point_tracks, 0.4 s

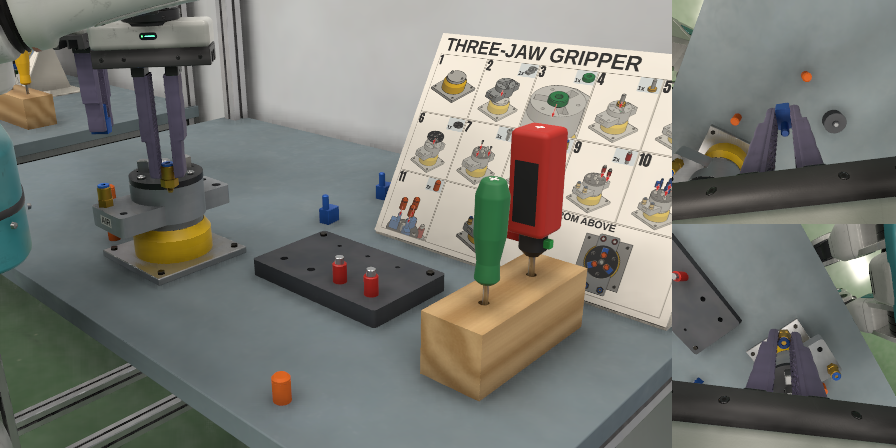R -197 -68 885, 3 93 36, -100 4 -2, 16. L -356 -156 1143, 4 92 38, 10 -38 92, 17. Base. Camera 414, -3 -93 -37
0: (154.8, 61.4, 0.842)
1: (182.2, 164.2, 0.885)
2: (151.4, 165.5, 0.885)
10: (86.6, 39.8, 1.098)
11: (104.4, 117.1, 1.160)
12: (94.8, 123.5, 1.126)
base: (0.000, 0.000, 0.000)

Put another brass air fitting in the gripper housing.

0: (112.0, 65.3, 0.866)
1: (134.1, 165.2, 0.910)
2: (117.1, 166.5, 0.907)
10: (86.6, 39.8, 1.098)
11: (102.2, 118.6, 1.152)
12: (97.1, 122.0, 1.134)
